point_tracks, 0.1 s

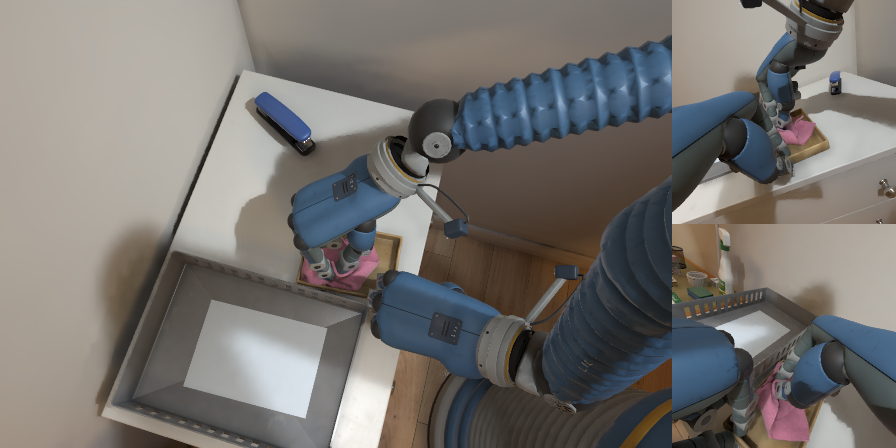R -7 72 798, -1 56 83, -99 10 -8, 0, tips 29 60 198, 35 83 201, 11 72 101, -19 69 90. L 101 114 789, -16 2 99, 95 28 14, 0, tips 26 -63 198, 30 -89 201, 11 -72 103, -19 -68 92. Camera 817, 0 -31 -95
0: (331.3, 226.2, 0.699)
1: (336.8, 264.0, 0.799)
2: (325.3, 265.2, 0.797)
3: (0.029, 0.060, 0.198)
4: (0.035, 0.083, 0.201)
5: (0.011, 0.072, 0.101)
6: (-0.019, 0.069, 0.090)
10: (417.7, 299.6, 0.670)
11: (399.8, 291.0, 0.790)
12: (388.9, 287.9, 0.787)
13: (0.026, -0.063, 0.198)
14: (0.030, -0.089, 0.201)
15: (0.011, -0.072, 0.103)
16: (-0.019, -0.068, 0.092)

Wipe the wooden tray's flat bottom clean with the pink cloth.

0: (321.9, 212.0, 0.710)
1: (326.9, 250.6, 0.811)
2: (315.6, 251.7, 0.809)
3: (0.029, 0.084, 0.190)
4: (0.035, 0.059, 0.191)
5: (0.011, 0.072, 0.102)
10: (418.1, 299.7, 0.671)
11: (400.4, 291.1, 0.791)
12: (389.5, 288.1, 0.788)
13: (0.028, -0.070, 0.196)
14: (0.032, -0.079, 0.197)
15: (0.011, -0.072, 0.101)
16: (-0.019, -0.069, 0.090)
